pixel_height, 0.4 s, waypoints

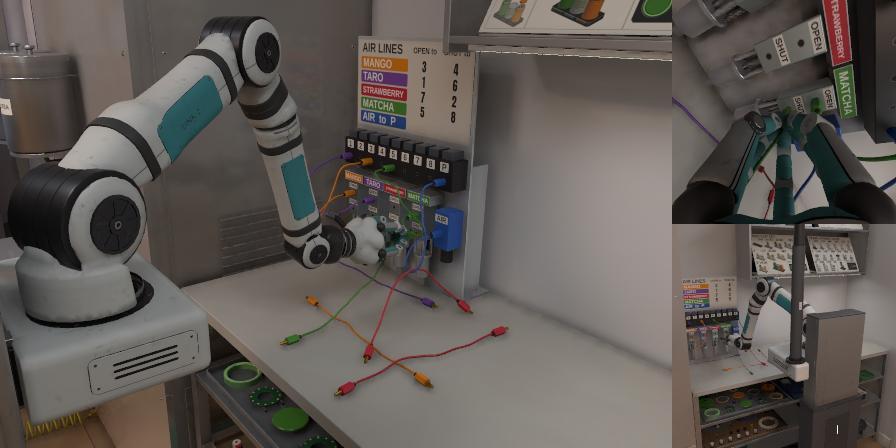R 136 450 1243, 77 15 62, 64 -27 -72, 5, tips 0 -12 149, 7 -3 146, 7 9 147, -5 6 146, -10 -4 148. Base. Camera 594, 0 32 95, 100 0 0

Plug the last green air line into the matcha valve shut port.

R400236145500500500495t500504497i488505492m495494496r511487489l510503495 B500500500
